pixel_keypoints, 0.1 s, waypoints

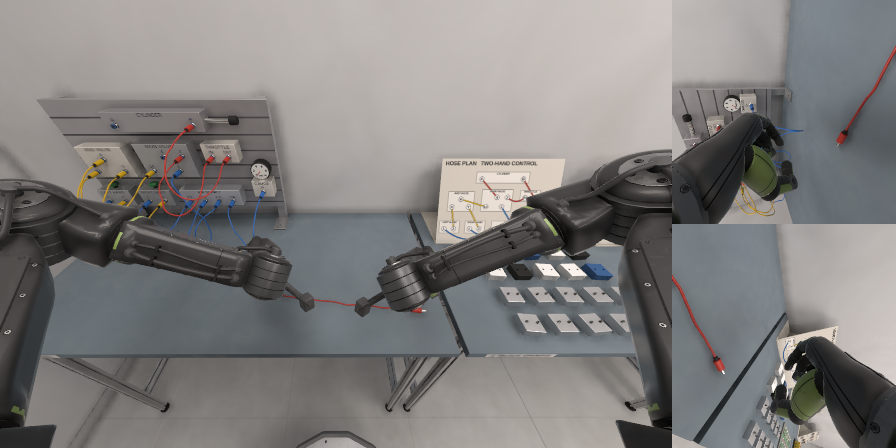R 221 134 529, 70 50 50, -8 -64 76, 13, tips 17 27 107, 17 67 108, 6 44 74, -10 40 66, -21 39 59. L -207 111 561, -68 43 59, -25 62 -74, 13, tips 17 -27 107, 17 -67 108, 7 -43 74, -10 -40 66, -21 -39 60. Base. Head 0 40. Camera 1441, 0 -76 -65

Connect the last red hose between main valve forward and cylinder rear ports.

R562559541593602525587581534t501499500i500501500m500500499r500500499l499500500 L442548535413580529422562537t500500500i500500500m500500498r500500499l500500500
